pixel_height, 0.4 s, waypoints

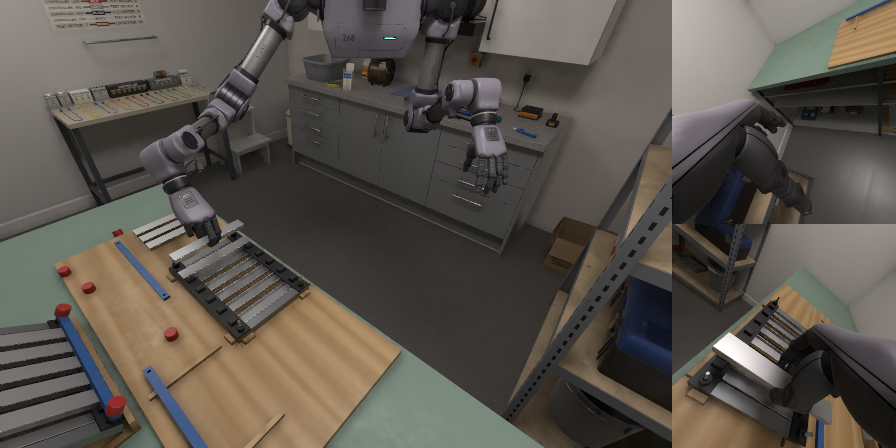R -322 538 660, 1 100 1, 74 0 -67, 26, tips 15 25 124, 22 67 125, 5 67 126, -12 42 58, -28 39 53. L 385 421 788, 0 100 0, -6 0 100, 96, tips 15 12 123, 26 -105 124, 5 -106 125, -16 -106 122, -40 -102 103. Base. Camera 634, 1 60 80, 100 -2 0

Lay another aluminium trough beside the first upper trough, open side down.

R223251083500500500486t501507499i500496499m500497498r500499501l500499501 L473177214500500500500 B500500500
